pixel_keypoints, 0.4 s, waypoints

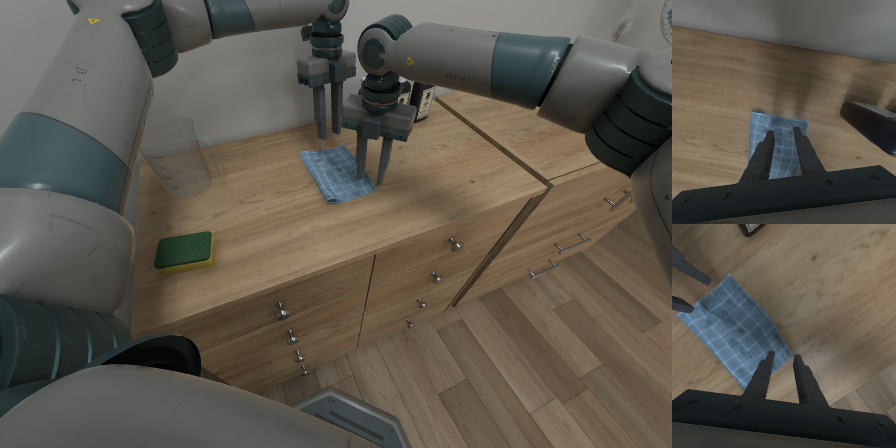R 78 -109 628, 0 63 77, 92 30 -25, 35. L -17 -233 697, 1 74 68, 76 -45 48, 35. Camera 455, 0 -63 -77

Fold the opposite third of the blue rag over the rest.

R539356502522423502545432502 L492290524506357522495372516
